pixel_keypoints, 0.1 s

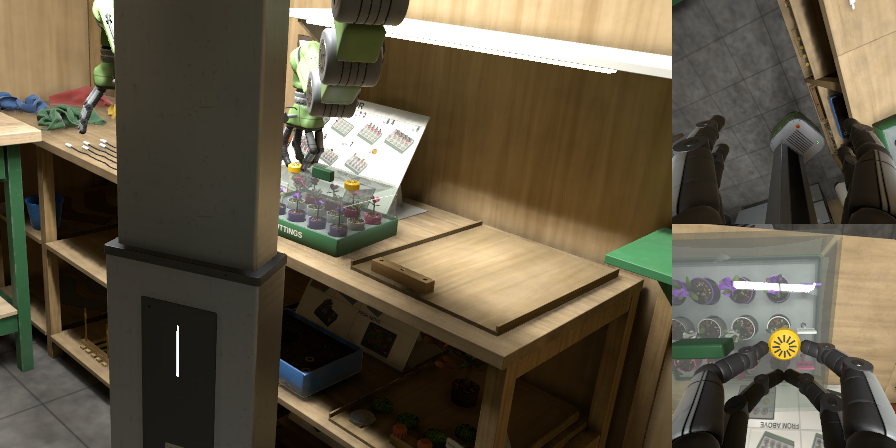R -86 -152 1886, -9 94 32, -77 -27 58, 33, tips 18 -24 146, 18 25 146, -18 7 146, -18 -7 146. L -510 -226 1755, -7 94 33, 93 -5 36, 126, tips 18 74 147, 18 -74 147, -18 -74 147, -18 74 147. Base. Camera 1473, 8 -94 -33

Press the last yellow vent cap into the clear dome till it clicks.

R469337500474412499456404501t500496499i500503499m500505499r500495499 L279276500313353500248354500 B500500500
